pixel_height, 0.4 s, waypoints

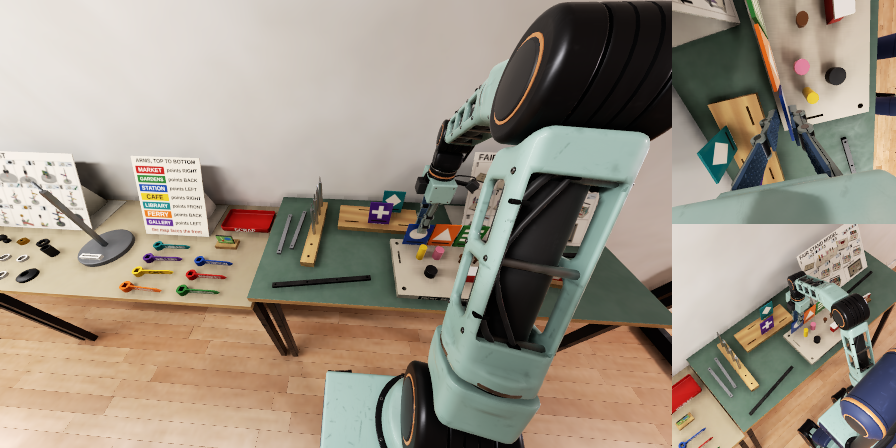R 268 501 488, 0 100 0, -6 0 -100, 20. Base. Camera 618, 0 72 70, 100 0 0

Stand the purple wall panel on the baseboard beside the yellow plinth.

R423213156500511500505
